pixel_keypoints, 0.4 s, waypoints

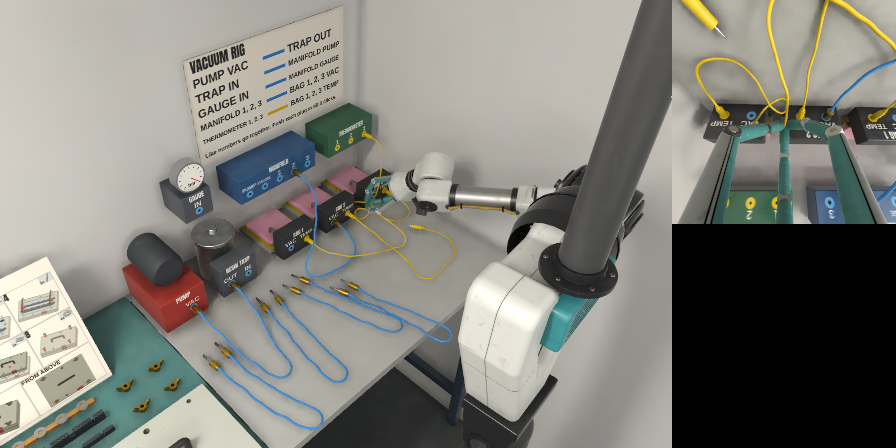R 97 -61 1664, -51 23 83, -85 -2 -52, 0, tips 0 -5 200, 6 4 201, -4 3 201. Base. Camera 1101, 0 -77 -64

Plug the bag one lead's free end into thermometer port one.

R559389458537412461530410461t500507498i492494497m508495496 B500500500
